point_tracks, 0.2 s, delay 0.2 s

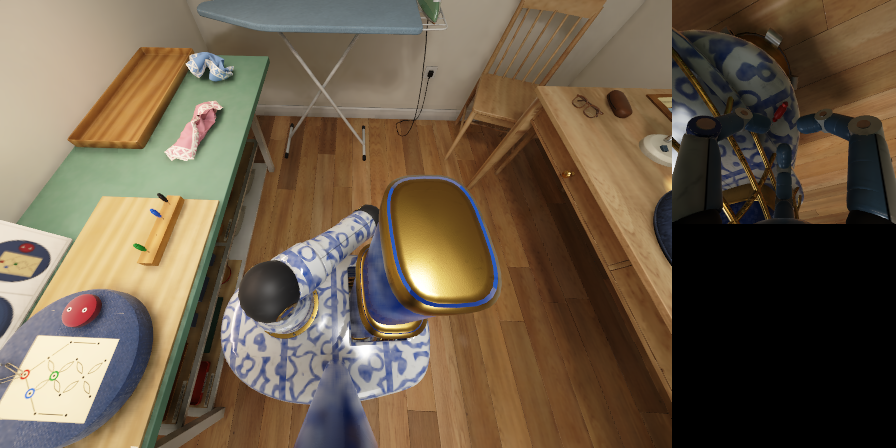R -113 222 1107, 0 45 89, 82 -52 26, 33, tips 0 -25 133, 21 12 132, -21 12 133. Base. Head -92 63. Camera 1408, 0 -45 -89
0: (309.0, 261.6, 1.000)
1: (307.0, 272.1, 1.101)
2: (316.1, 265.9, 1.114)
3: (0.000, -0.025, 0.133)
4: (0.021, 0.012, 0.132)
5: (-0.021, 0.012, 0.133)
base: (0.000, 0.000, 0.000)
head: (-1.601, 1.099)

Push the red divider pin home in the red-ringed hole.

0: (308.9, 261.7, 1.001)
1: (306.7, 272.3, 1.101)
2: (316.3, 265.8, 1.115)
3: (0.000, -0.026, 0.135)
4: (0.023, 0.013, 0.134)
5: (-0.023, 0.013, 0.134)
